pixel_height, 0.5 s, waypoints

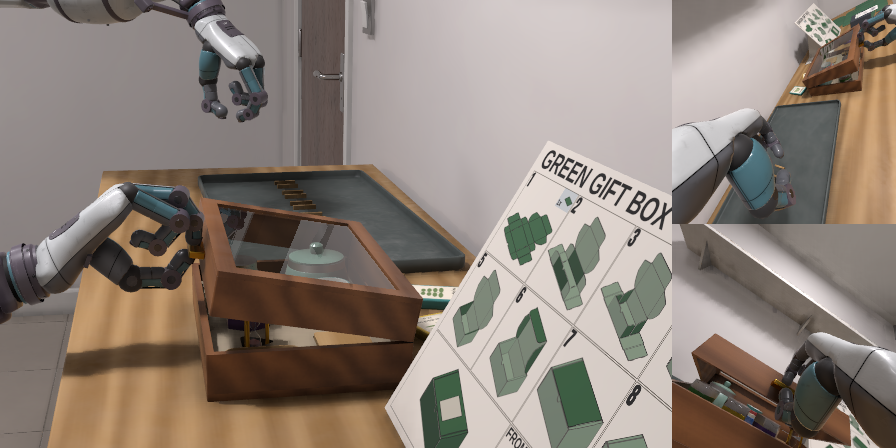R -148 311 1053, 92 35 17, 34 -94 6, 0, tips 24 45 133, 28 70 136, 9 56 79. L -163 248 1589, 0 100 0, -82 0 57, 11, tips 24 -36 133, 26 -80 135, 9 -54 93. Base. Camera 423, 0 26 97, 100 -1 0

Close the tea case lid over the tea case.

R196262099501500495500t501505498i500497498m500500500 L232119175500500500501t500500500i500501500m500500499 B500501500
